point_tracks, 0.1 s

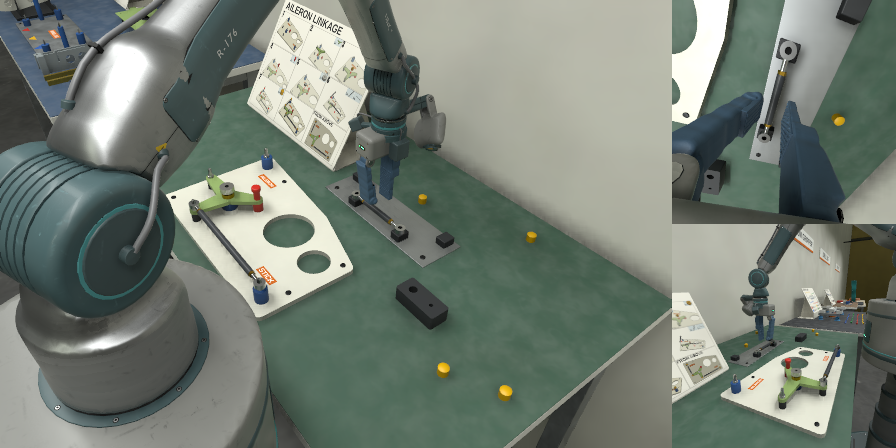R 96 -64 1058, 0 77 63, 82 -37 45, 27. Base. Camera 684, -1 -77 -64
0: (386.3, 138.8, 0.982)
1: (373.5, 195.1, 1.048)
2: (391.7, 187.1, 1.069)
base: (0.000, 0.000, 0.000)

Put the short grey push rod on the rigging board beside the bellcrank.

0: (384.3, 149.5, 0.994)
1: (371.8, 204.5, 1.059)
2: (389.8, 196.4, 1.080)
